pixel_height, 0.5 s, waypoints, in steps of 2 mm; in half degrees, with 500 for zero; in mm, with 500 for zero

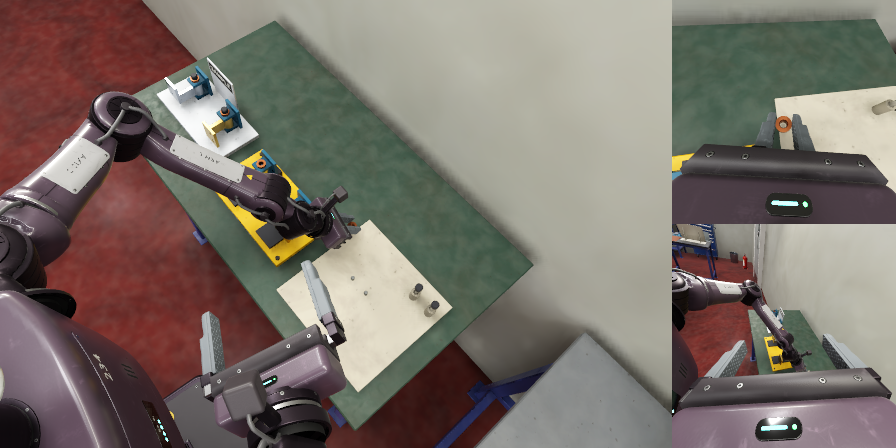R -61 467 134, -27 36 89, 87 -30 39, 110. L 76 971 467, 60 73 31, 46 0 -89, 23. Camera 1929, 4 90 43, 100 -4 0

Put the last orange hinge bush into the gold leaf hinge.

R259299731500500500500 L306196506500474501478
